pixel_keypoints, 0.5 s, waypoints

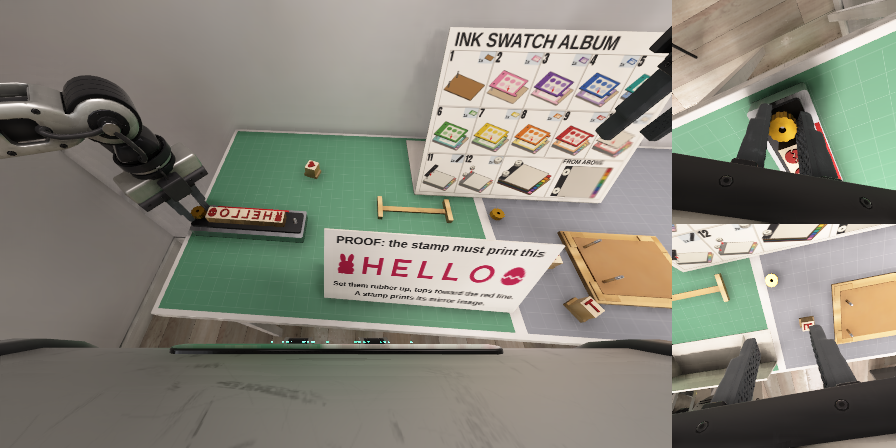R 372 -120 279, 0 52 86, 100 3 -1, 47. L -282 -29 451, 0 52 86, 66 -64 39, 24. Base. Head 0 59. Camera 418, 0 -52 -86

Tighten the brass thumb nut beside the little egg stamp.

R908155498 L319412498373464505346491492 B500500500
